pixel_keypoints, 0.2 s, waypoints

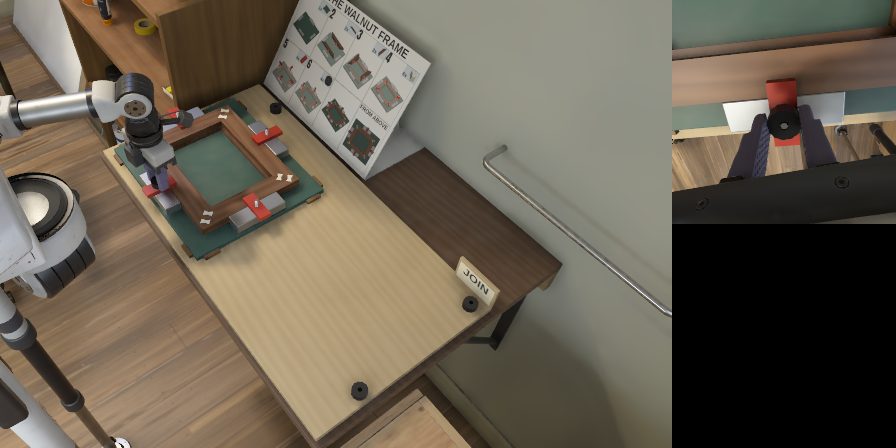R -374 -93 1270, -5 62 78, 71 58 -41, 28. Base. Camera 1028, 5 -62 -78

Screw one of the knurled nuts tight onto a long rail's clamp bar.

R311370499319419503326446495 B500500500
